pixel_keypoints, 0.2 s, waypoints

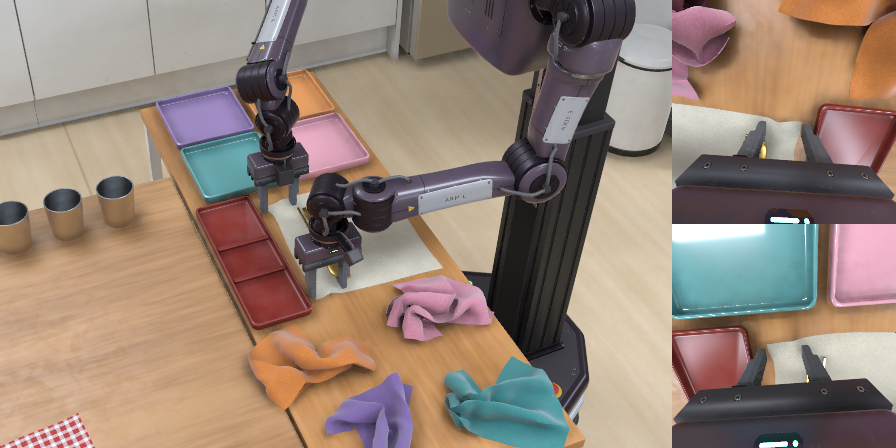R -114 -44 2023, -3 74 67, 91 -26 32, 50. L -16 111 1853, -2 74 67, -91 26 -32, 50. Base. Camera 1339, 3 -74 -67

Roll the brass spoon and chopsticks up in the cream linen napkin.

R441396501 L491518501473599501508583501 B500500500
